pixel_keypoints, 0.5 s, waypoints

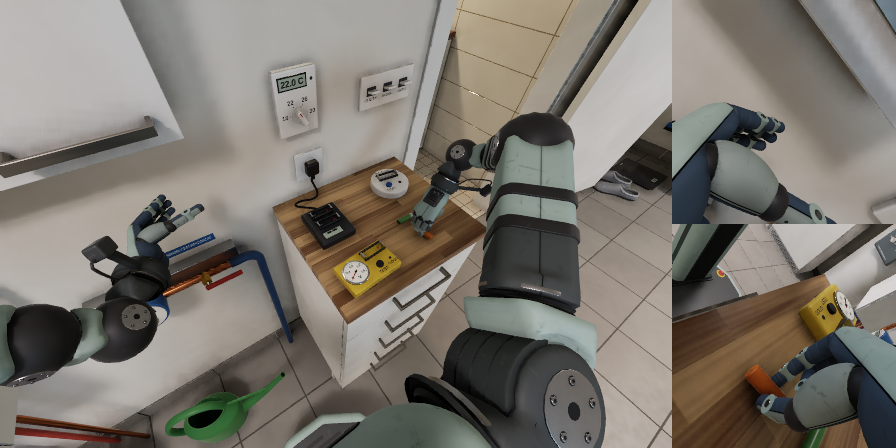R 227 17 710, 0 65 76, -71 54 -46, 3, tips 13 29 104, 13 51 105, 5 37 60, -9 34 53. L -256 -30 451, 44 -72 53, 86 16 -49, 81, tips 13 10 103, 18 -89 104, 3 -89 105, -11 -90 102. Camera 564, 0 -65 -76

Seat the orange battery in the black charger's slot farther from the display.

R591445435580489457575492466t501511496i502489496m500500495r500500498 L280559500362477499326465499
